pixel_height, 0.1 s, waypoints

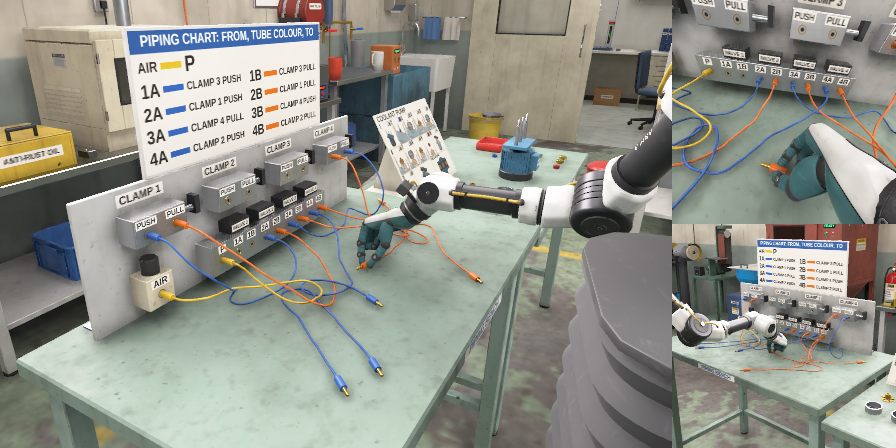R 72 514 1031, -33 88 -34, -72 0 69, 0, tips 17 36 124, 16 57 125, 7 44 66, -10 40 59, -21 40 53. Base. Camera 528, 0 38 92, 100 -1 0

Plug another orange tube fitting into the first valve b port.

R366260012500501500500t500510497i502492497m500500497r500501499l500501498 B500500500
